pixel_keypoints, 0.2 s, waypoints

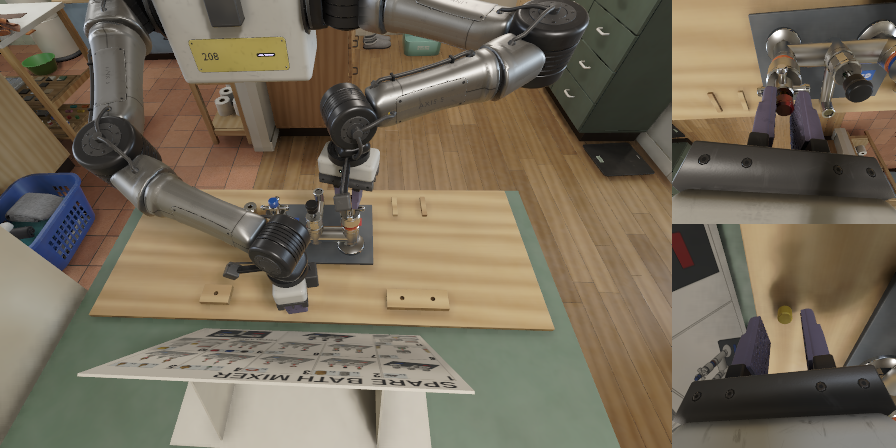R -76 141 640, 5 62 78, -13 -77 62, 34. L 26 -52 627, 5 62 78, -95 -21 22, 18. Base. Camera 1485, -5 -62 -78

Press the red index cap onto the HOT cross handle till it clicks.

R449558500 L512383504505457502520461505 B500500500
